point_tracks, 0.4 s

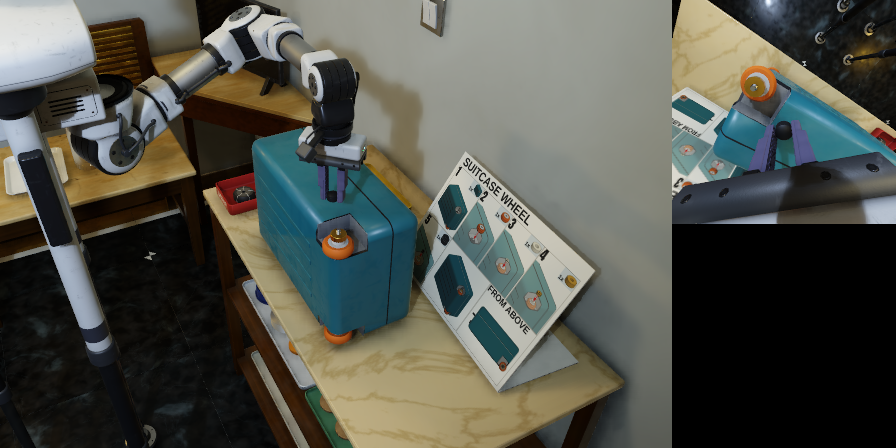R -6 -57 1165, 0 78 62, -95 -19 24, 21. Base. Camera 1006, 0 -78 -62
0: (331.7, 135.3, 1.091)
1: (342.6, 194.1, 1.160)
2: (321.4, 190.1, 1.170)
base: (0.000, 0.000, 0.000)

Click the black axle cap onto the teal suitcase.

0: (336.9, 150.2, 1.051)
1: (342.3, 209.1, 1.123)
2: (331.6, 207.0, 1.128)
